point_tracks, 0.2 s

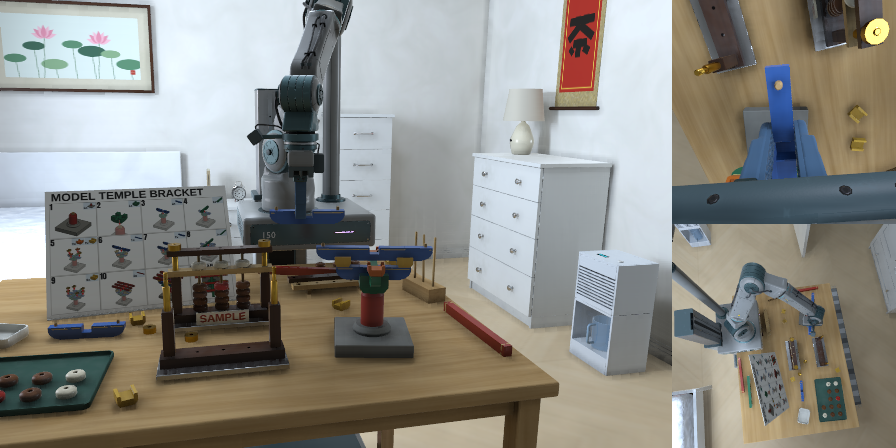R -70 -25 1086, -1 98 20, -8 -20 98, 17. Base. Camera 1217, 1 -98 -20
0: (299.5, 148.8, 1.062)
1: (299.7, 212.2, 1.068)
2: (299.3, 208.7, 1.105)
base: (0.000, 0.000, 0.000)

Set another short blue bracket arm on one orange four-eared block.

0: (326.4, 148.7, 1.080)
1: (326.3, 210.8, 1.088)
2: (325.8, 208.0, 1.119)
